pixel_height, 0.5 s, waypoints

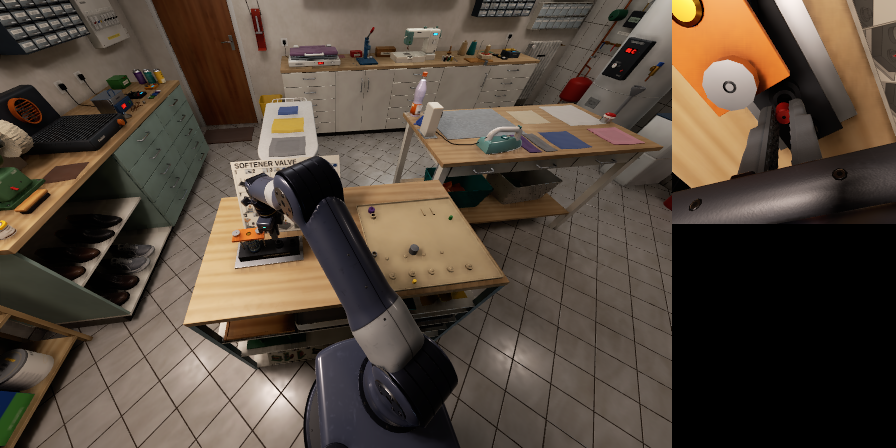R -223 649 516, 0 100 -1, 10 1 99, 12. Base. Head -8 49. Camera 754, 0 75 66, 100 0 0

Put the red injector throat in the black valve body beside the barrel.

R275234101500500500494 B500500500 E499500
